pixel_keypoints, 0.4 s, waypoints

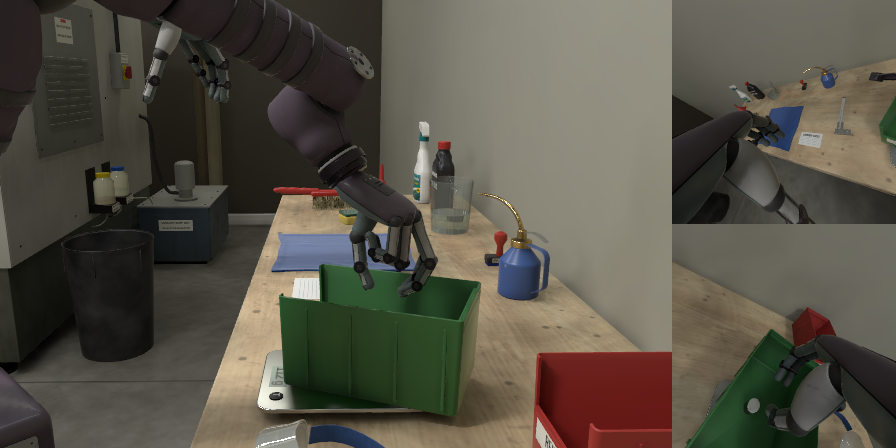R 67 77 801, 0 97 23, 93 8 -36, 34, tips 15 17 139, 24 66 140, 7 67 140, -9 32 70, -22 31 63. L -233 -201 940, 0 97 23, -69 17 -70, 114, tips 15 24 137, 21 -109 141, 4 -109 141, -13 -110 136, -28 -111 118. Camera 411, 0 -97 -23

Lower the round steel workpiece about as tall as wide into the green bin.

R541354481511488488569496476t500488500i500513500m500513500r500500500l500500500 L346186500312308500386306500
